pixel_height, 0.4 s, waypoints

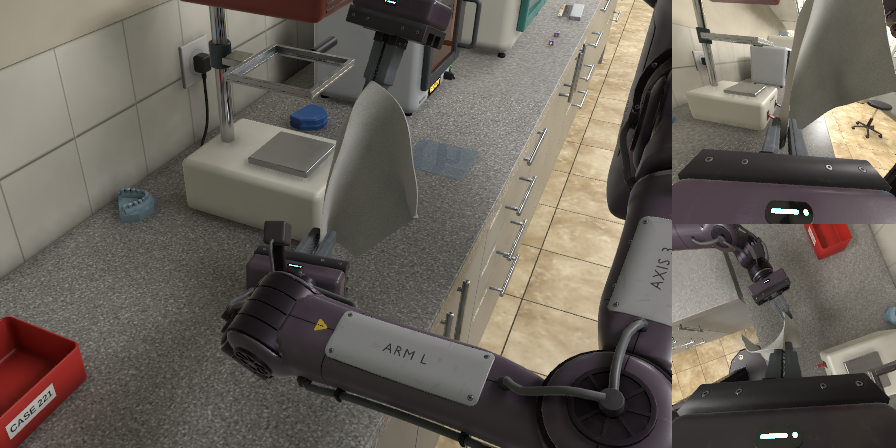R 51 323 738, -27 91 -32, -76 0 65, 2. L -10 495 679, 27 11 96, 96 0 -27, 10. Camera 647, 1 57 82, 100 -2 0

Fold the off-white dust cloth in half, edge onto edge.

R373095325499500500498 L320239152501500500490
